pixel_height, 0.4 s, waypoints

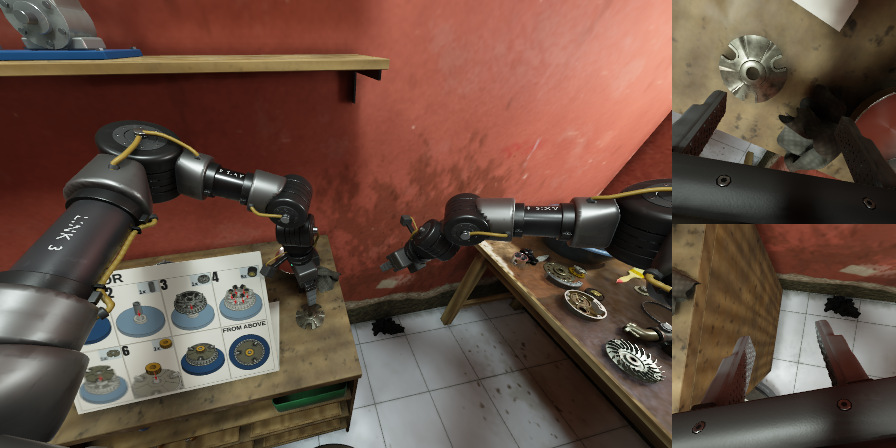R 171 519 453, -26 87 43, 86 0 51, 55. L -88 523 377, -1 100 2, -46 -2 89, 98. Base. Camera 622, 0 63 78, 100 0 0

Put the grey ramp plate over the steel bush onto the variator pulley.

R391262103 L308305057498497499500 B500500500
